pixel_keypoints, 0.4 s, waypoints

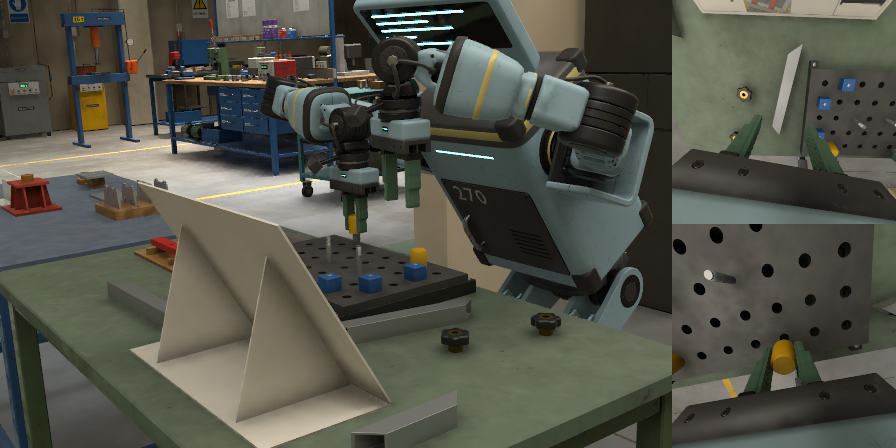R 41 3 1677, 5 98 22, -57 -15 81, 29. L 102 -43 1270, 5 97 22, -39 -19 90, 60. Base. Camera 465, -5 -97 -22

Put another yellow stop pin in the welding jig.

R515420501521507508515505494 L562342500553451500576463500
